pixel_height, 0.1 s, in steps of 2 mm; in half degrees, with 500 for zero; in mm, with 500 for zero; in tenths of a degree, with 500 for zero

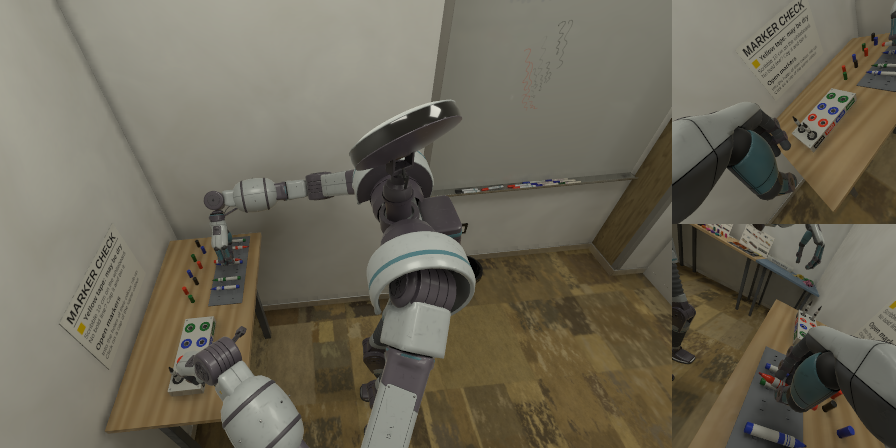R -513 1157 1024, 9 99 -9, -2 -9 -100, 10, tips 21 45 153, 33 75 155, 9 75 155. L -417 1011 439, 0 100 0, 96 0 -29, 40, tips 21 -28 153, 34 -88 154, 9 -88 154. Base. Camera 2056, -3 69 72, 100 5 0

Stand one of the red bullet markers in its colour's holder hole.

R225256464489511488491t501510497i499495499m500495498 L206378522500500500501t500500500i500501500m500501500 B500500500
